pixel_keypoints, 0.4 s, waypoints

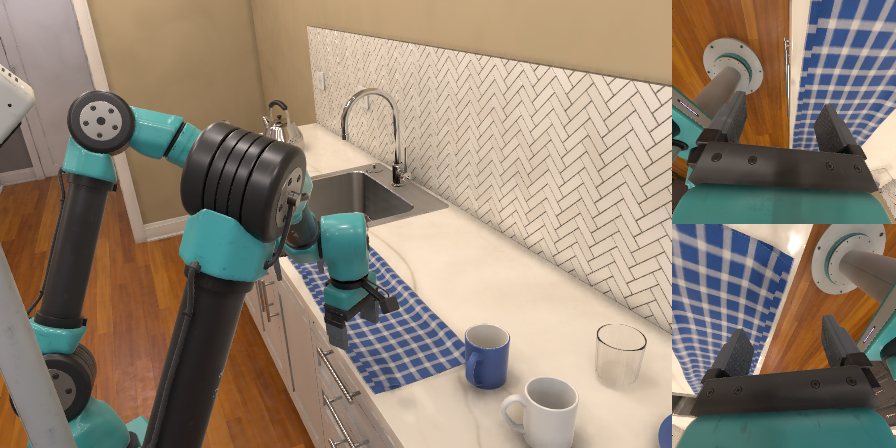R 34 193 1047, 9 90 42, -63 38 -68, 85. L -83 102 1273, 11 90 42, 98 -17 11, 84. Camera 1639, -9 -91 -42

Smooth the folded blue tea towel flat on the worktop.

R503549504528612505489655500 L444474515476541513427550516
